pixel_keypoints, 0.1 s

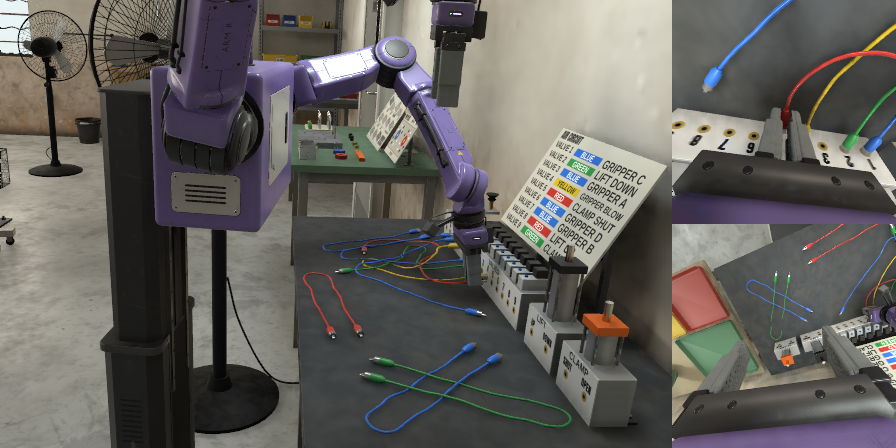R 154 -185 892, -5 95 30, 8 -29 95, 94. L 295 116 1346, 14 94 31, -8 -30 95, 11. Base. Camera 541, 5 -95 -30

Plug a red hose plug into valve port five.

R615173500 L633502499635575497638583501 B500500500
